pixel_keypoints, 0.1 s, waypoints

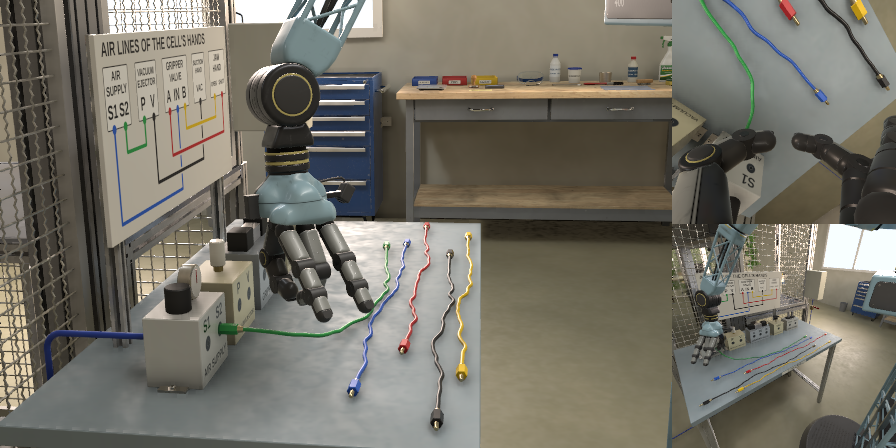R -53 104 1173, 6 99 16, 52 10 -85, 18, tips 0 -22 158, 30 125 157, 0 19 160, -30 125 157. Base. Camera 493, -2 -97 -24

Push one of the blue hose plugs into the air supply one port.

R475493477473621477491626486t500499500i500500500m500501499r500500501 B501500500
